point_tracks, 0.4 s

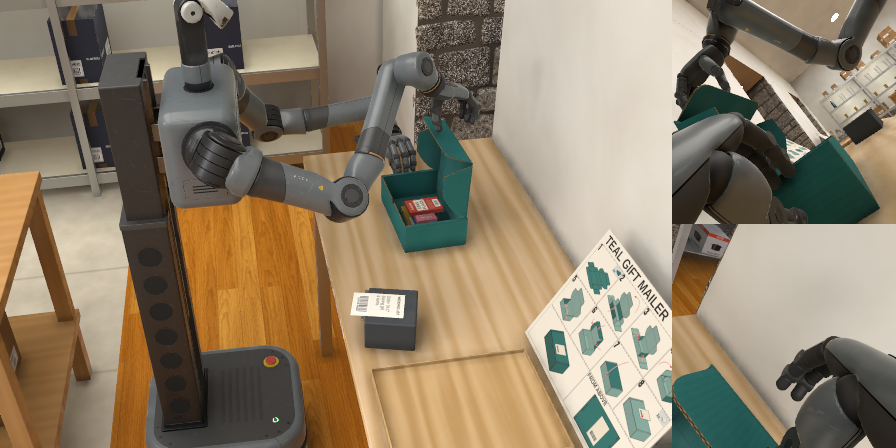R 290 -258 1987, 13 77 63, 86 -40 31, 59, tips 17 9 124, 27 85 125, 6 85 125, -16 85 121. L 178 -145 2210, 20 94 -27, -13 30 95, 30, tips 17 -23 124, 26 -70 124, 6 -70 125, -15 -70 121. Base. Camera 2021, -3 -82 -57
0: (448.7, 77.4, 1.912)
1: (437.8, 125.5, 1.975)
2: (463.8, 114.1, 1.999)
3: (0.017, 0.009, 0.124)
4: (0.027, 0.085, 0.125)
5: (0.006, 0.085, 0.125)
6: (-0.016, 0.085, 0.121)
10: (389.6, 131.7, 2.242)
11: (397.1, 174.2, 2.233)
12: (400.7, 167.7, 2.186)
13: (0.017, -0.023, 0.124)
14: (0.026, -0.070, 0.124)
15: (0.006, -0.070, 0.125)
16: (-0.015, -0.070, 0.121)
base: (0.000, 0.000, 0.000)

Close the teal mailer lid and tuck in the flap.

0: (448.7, 77.5, 1.912)
1: (437.8, 125.6, 1.975)
2: (463.7, 114.1, 1.999)
4: (0.027, 0.084, 0.125)
10: (389.7, 126.5, 2.230)
11: (397.2, 169.3, 2.221)
12: (400.9, 162.6, 2.174)
14: (0.026, -0.070, 0.125)
16: (-0.015, -0.071, 0.121)
